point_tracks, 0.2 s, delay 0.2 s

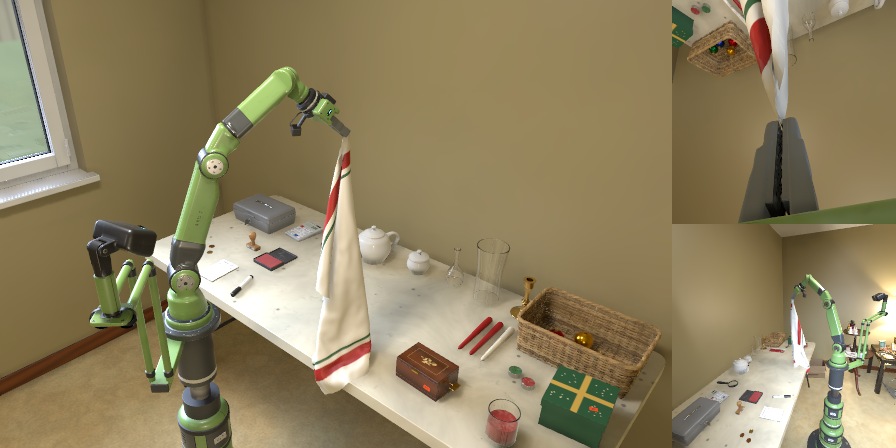R 33 -240 1510, 68 48 55, -48 -27 83, 2. Camera 1153, 0 -89 -45
0: (316.3, 107.6, 1.443)
1: (349.3, 134.7, 1.500)
2: (345.2, 133.6, 1.519)

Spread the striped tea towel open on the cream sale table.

0: (312.8, 102.6, 1.434)
1: (349.8, 125.5, 1.487)
2: (346.8, 122.4, 1.507)
